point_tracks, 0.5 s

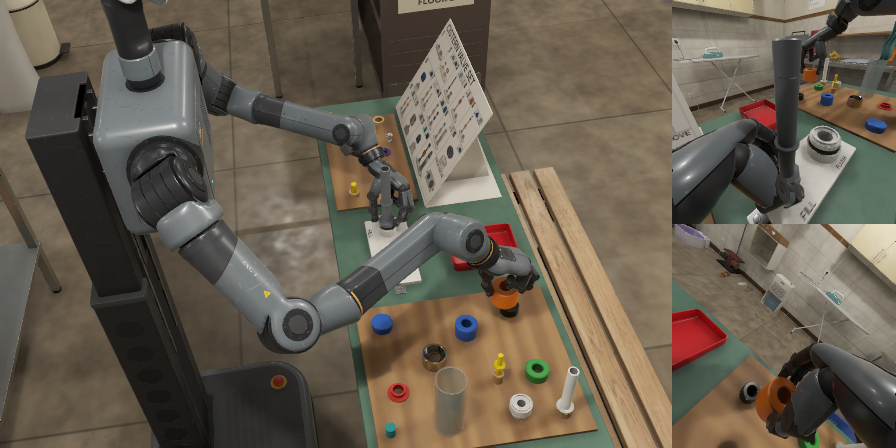R 339 125 1528, 8 70 71, 97 -21 9, 46, tips 16 16 123, 26 78 125, 6 78 124, -14 43 56. L 121 -15 1795, -12 97 21, -94 -18 28, 36, tips 22 -20 124, 26 -73 125, 6 -71 122, -13 -42 57. Base. Camera 1310, -8 -71 -70
0: (508.8, 244.7, 1.443)
1: (488.6, 289.2, 1.525)
2: (519.7, 282.1, 1.531)
3: (0.016, 0.016, 0.123)
4: (0.026, 0.078, 0.125)
5: (0.006, 0.078, 0.124)
6: (-0.014, 0.043, 0.056)
10: (393.1, 166.4, 1.771)
11: (374.8, 214.6, 1.803)
12: (397.8, 218.8, 1.788)
13: (0.022, -0.020, 0.124)
14: (0.026, -0.073, 0.125)
15: (0.006, -0.071, 0.122)
16: (-0.013, -0.042, 0.057)
base: (0.000, 0.000, 0.000)

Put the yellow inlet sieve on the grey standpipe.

0: (467.3, 194.2, 1.472)
1: (453.2, 240.9, 1.552)
2: (475.8, 233.4, 1.562)
3: (0.018, 0.035, 0.120)
4: (0.025, 0.067, 0.123)
5: (0.006, 0.068, 0.122)
10: (395.4, 151.7, 1.781)
11: (372.4, 199.1, 1.817)
12: (404.9, 204.7, 1.795)
13: (0.018, -0.009, 0.124)
14: (0.027, -0.085, 0.125)
15: (0.006, -0.085, 0.125)
16: (-0.013, -0.040, 0.065)
